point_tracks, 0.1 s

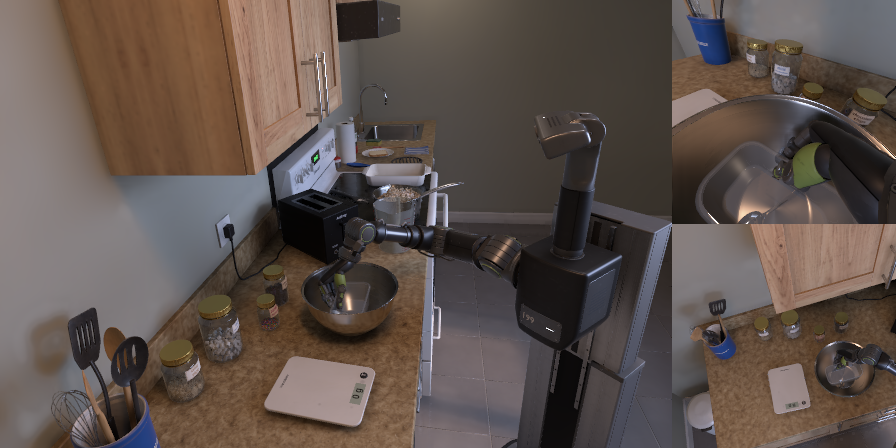R -1 221 1185, 21 97 -12, -95 23 20, 0, tips 16 41 112, 24 58 112, 7 56 113, -11 54 111, -28 56 98. Camera 756, -7 -91 -41
0: (325.6, 260.8, 1.199)
1: (338.1, 303.4, 1.183)
2: (331.1, 304.8, 1.187)
3: (0.016, 0.041, 0.112)
4: (0.024, 0.058, 0.112)
5: (0.007, 0.056, 0.113)
6: (-0.011, 0.054, 0.111)
7: (-0.028, 0.056, 0.098)

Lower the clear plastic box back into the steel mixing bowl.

0: (325.6, 260.9, 1.200)
1: (338.1, 303.4, 1.183)
2: (331.1, 304.8, 1.187)
3: (0.016, 0.040, 0.112)
4: (0.023, 0.058, 0.111)
5: (0.007, 0.058, 0.113)
6: (-0.011, 0.056, 0.111)
7: (-0.028, 0.058, 0.098)
